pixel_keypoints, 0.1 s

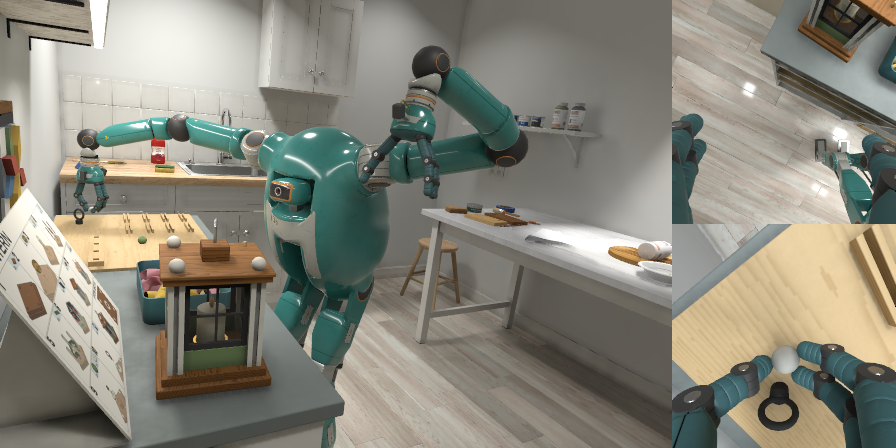R -853 -57 1581, -10 97 24, 99 12 -6, 17, tips 0 -18 146, 12 19 147, -12 14 147. L 116 -79 868, -28 96 -1, -78 -22 59, 126, tips 0 75 145, 12 -74 147, -12 -74 147. Base. Camera 451, 10 -97 -23

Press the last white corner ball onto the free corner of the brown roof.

R263415487261466487267467488t500509497i500494498m500497498 L577348500 B500500500
